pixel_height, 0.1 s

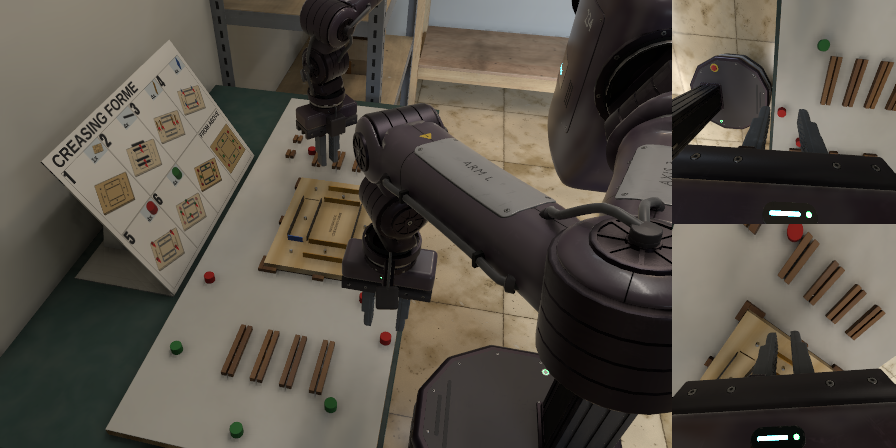R -20 653 906, 0 100 0, 86 0 51, 15. L 63 597 458, 0 100 0, -98 0 22, 32. Base. Camera 733, 0 68 73, 100 0 0

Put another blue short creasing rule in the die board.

R322145081501517500500 L384317137 B500500500
